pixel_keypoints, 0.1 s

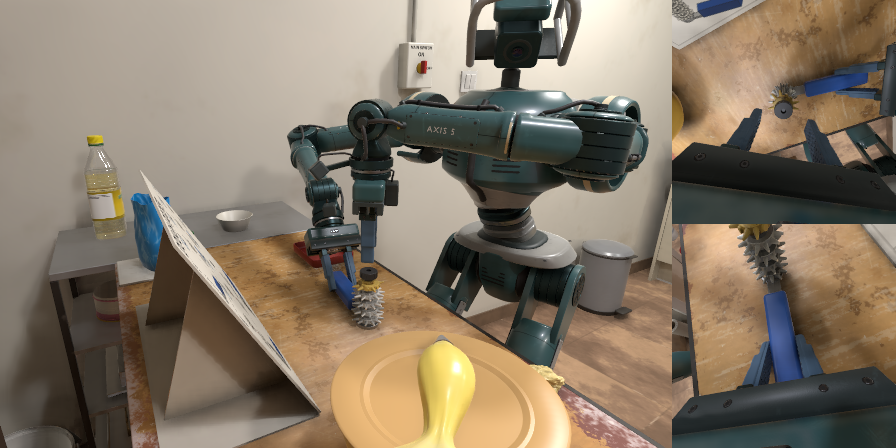R 13 122 885, 21 92 -33, -94 11 -31, 34. L 55 39 725, 0 95 32, 14 -32 94, 60. Base. Camera 414, 0 -95 -32

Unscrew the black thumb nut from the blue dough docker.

R493507500510586494501588506 L533433502533527494530549511 B500500500
